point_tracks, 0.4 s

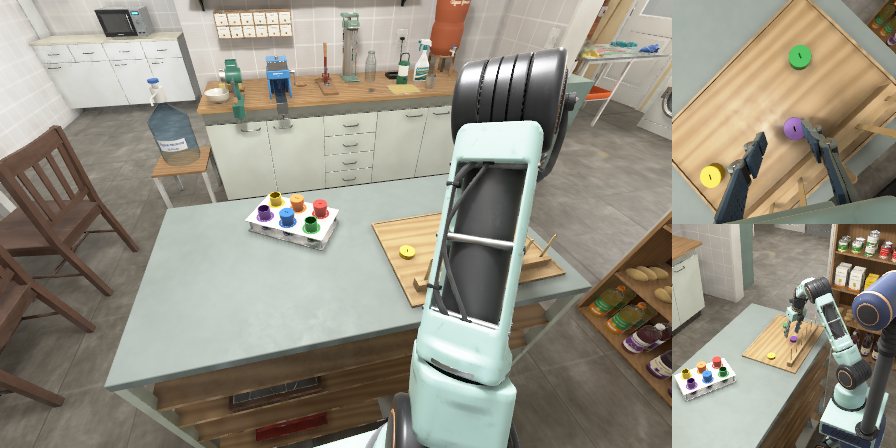R 388 37 805, 6 58 81, 96 18 -20, 62. Base. Camera 643, 0 -74 -67
0: (489.7, 209.6, 0.708)
1: (458.4, 233.3, 0.813)
2: (489.2, 238.9, 0.797)
base: (0.000, 0.000, 0.000)

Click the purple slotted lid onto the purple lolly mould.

0: (492.9, 213.8, 0.713)
1: (461.7, 236.7, 0.820)
2: (492.5, 242.3, 0.802)
